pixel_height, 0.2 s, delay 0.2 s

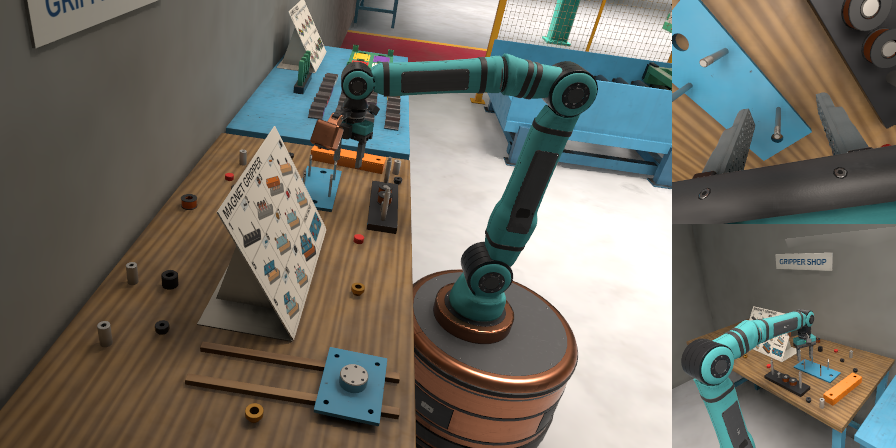R 102 628 1392, 1 100 0, 85 -1 -52, 60. Base. Camera 745, 6 52 85, 99 -11 0

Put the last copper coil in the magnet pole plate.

R303153116500495501500 B500500500
